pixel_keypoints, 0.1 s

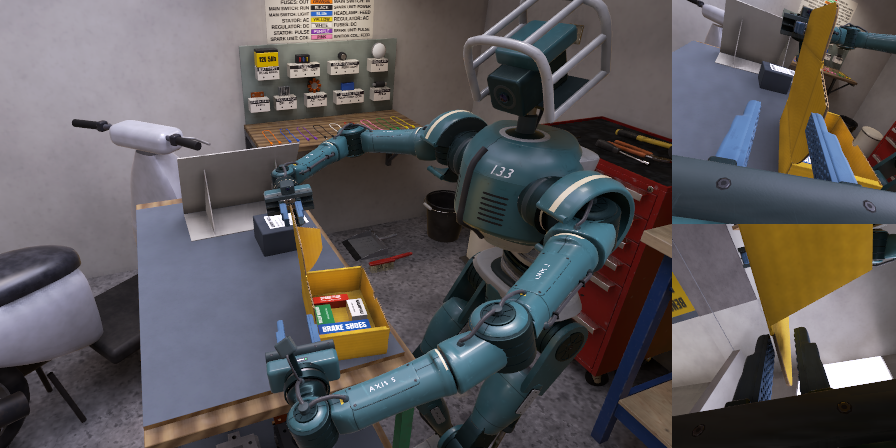R -92 -11 1034, 19 48 -86, 98 -17 12, 20. L -71 180 836, -19 -48 86, 98 -17 12, 42. Base. Camera 1596, 1 -87 -49

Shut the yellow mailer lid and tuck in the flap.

R452462482449502481467497481 L467716518475637516441646516 B500500500
